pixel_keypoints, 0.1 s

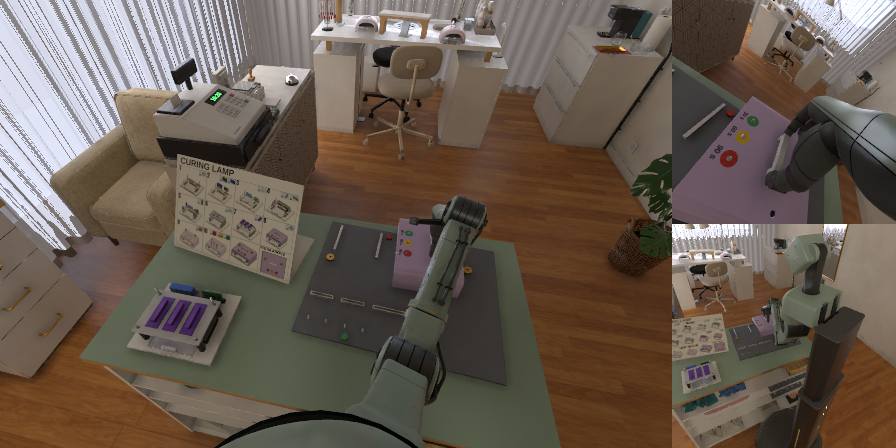R 284 48 942, 0 69 73, 25 -70 67, 46, tips 19 12 149, 19 101 150, 8 53 83, -13 49 74. Base. Camera 823, 0 -70 -72

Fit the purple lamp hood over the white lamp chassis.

R606479499596533505597513494t501526497i502474497m500500496r500501497 B500500500
